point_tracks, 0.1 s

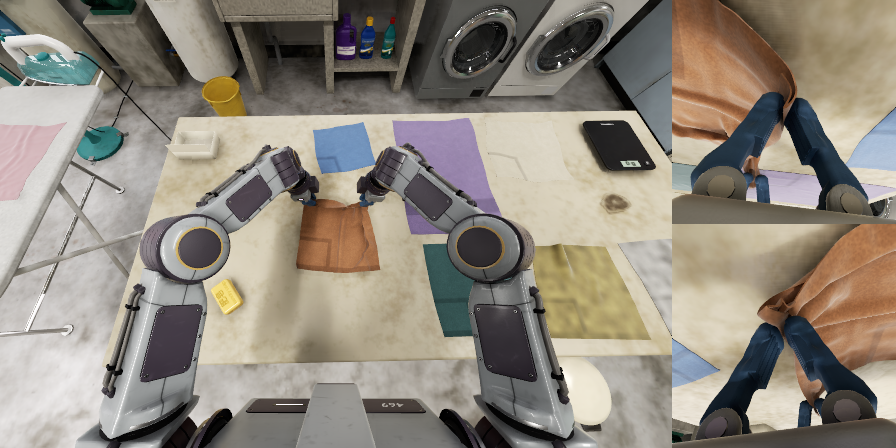R 83 -69 656, -24 35 91, -1 93 -36, 3. L -73 -71 656, 24 35 91, 0 -93 36, 2. Base. Head 0 69. Camera 1479, 0 -36 -93
0: (380.6, 177.6, 0.547)
1: (363.3, 195.9, 0.660)
2: (363.5, 202.8, 0.652)
10: (293.5, 176.9, 0.547)
11: (310.3, 195.5, 0.660)
12: (310.0, 202.2, 0.652)
base: (0.000, 0.000, 0.000)
head: (0.002, 1.200)

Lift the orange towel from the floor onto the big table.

0: (380.8, 178.3, 0.547)
1: (363.4, 196.0, 0.660)
2: (363.7, 203.9, 0.651)
10: (293.6, 177.5, 0.547)
11: (310.4, 196.3, 0.659)
12: (310.2, 202.4, 0.652)
base: (0.006, 0.001, 0.000)
